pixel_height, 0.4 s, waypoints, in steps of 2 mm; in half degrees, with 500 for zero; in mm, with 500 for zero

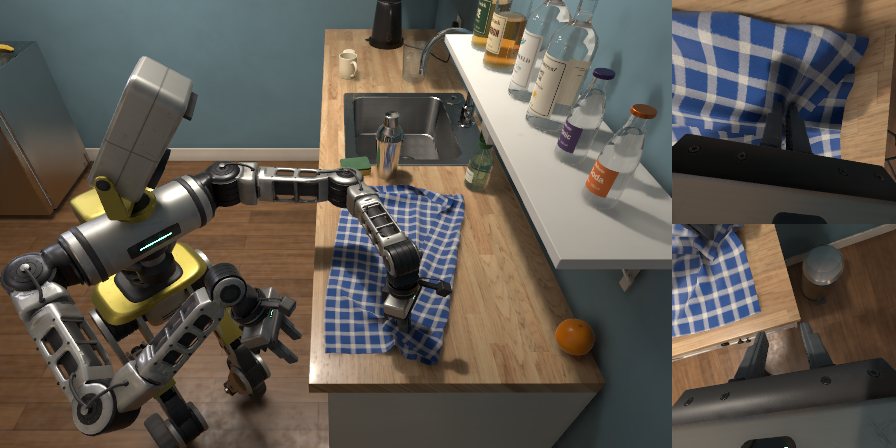R -85 770 480, 50 87 -4, -7 0 -100, 42. L 158 850 584, 13 99 -7, -45 0 -89, 7. Camera 1775, 0 68 74, 100 0 0

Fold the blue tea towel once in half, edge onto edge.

R297343501500499502497 L403325461500500500501
